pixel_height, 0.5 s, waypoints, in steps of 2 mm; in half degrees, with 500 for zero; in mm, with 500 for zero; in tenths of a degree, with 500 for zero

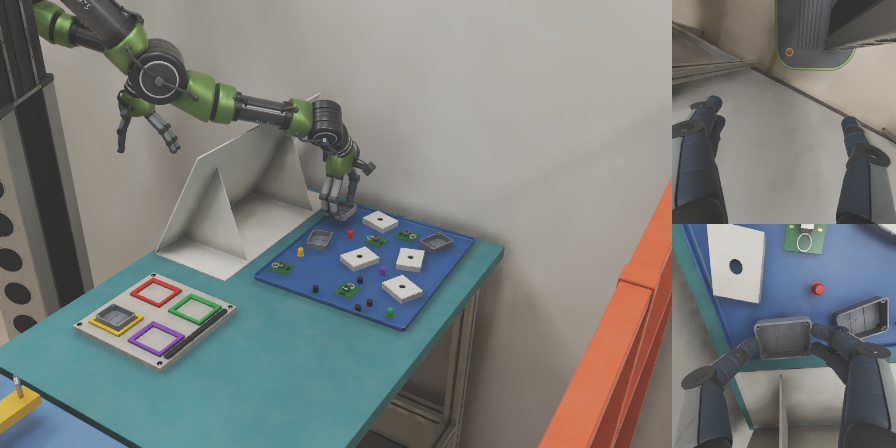R 18 784 1426, 0 100 0, -52 0 -86, 56, tips 0 -36 145, 12 36 146, -12 37 146. L -473 751 1667, 12 99 -3, -97 12 19, 126, tips 0 75 145, 12 -74 147, -12 -74 147. Base. Camera 1695, 0 50 86, 100 -1 0

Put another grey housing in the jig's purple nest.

R308187504500537501485t500508499i500492499m500493499 L146146472
